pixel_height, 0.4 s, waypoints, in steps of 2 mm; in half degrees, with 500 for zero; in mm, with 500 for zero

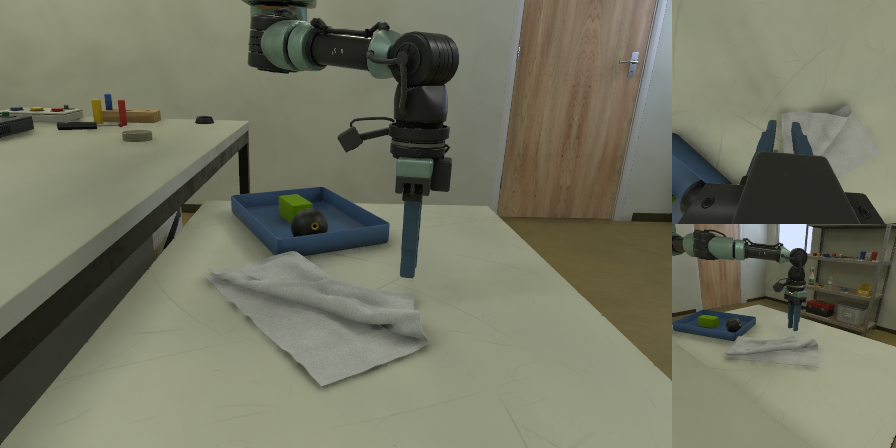R 98 246 592, 0 100 -1, -22 -1 -97, 22. Camera 1019, 1 32 95, 100 -2 0

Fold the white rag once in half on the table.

R406291367497488501500
